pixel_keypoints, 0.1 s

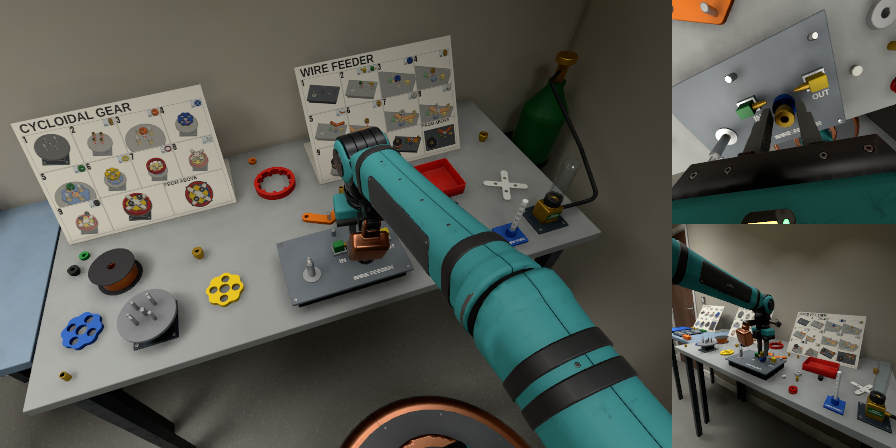R 58 29 820, 6 64 77, 99 -14 4, 32. Camera 734, -6 -64 -76

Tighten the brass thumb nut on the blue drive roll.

R526461500522519501531518499
